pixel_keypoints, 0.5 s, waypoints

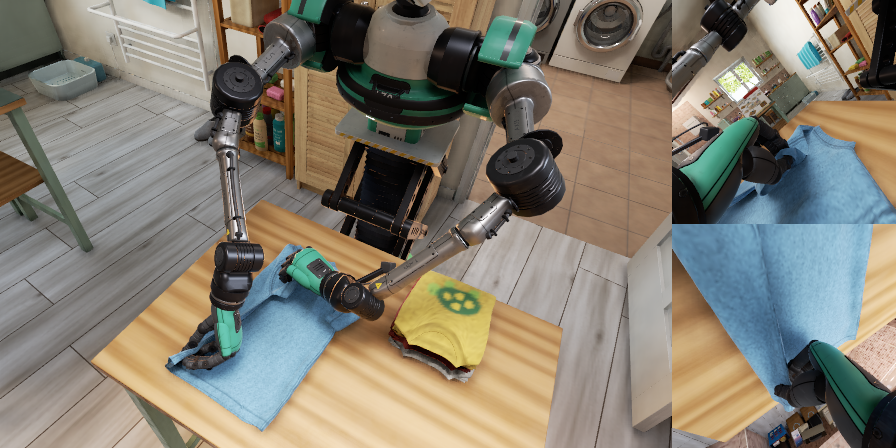R -263 235 761, -83 52 19, 56 79 25, 0, tips 14 38 125, 19 51 126, 3 48 126, -13 47 121, -28 49 110. L -76 107 895, -39 34 85, 55 83 -8, 0, tips 17 -46 122, 20 -60 126, 4 -53 124, -12 -51 122, -28 -53 109. Base. Camera 745, 6 -71 -70

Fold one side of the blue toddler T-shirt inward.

R408645504353682502360694503t504530487i500482493m502491496r500501501l500501500 L484554510464577509458566507t501483492i500517494m500504498r500499500 B500500500
